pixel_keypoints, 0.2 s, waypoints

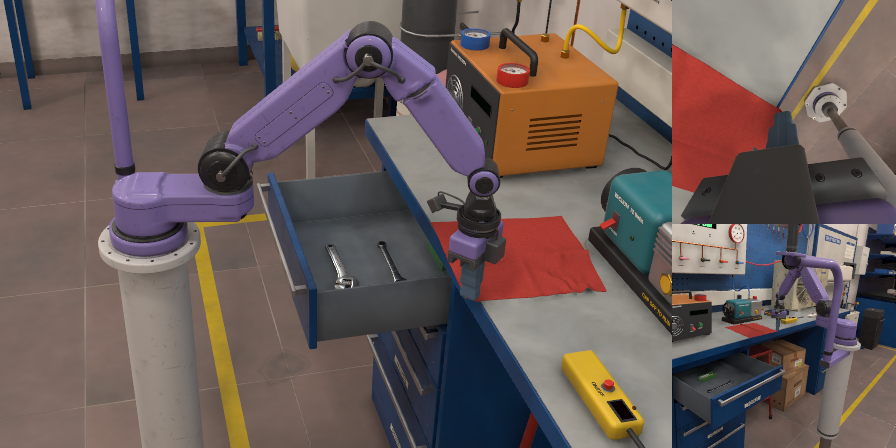R 225 111 1501, -1 85 53, -59 42 -69, 0. Camera 1136, 1 -85 -53

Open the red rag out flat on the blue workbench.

R638508499637590504626606494
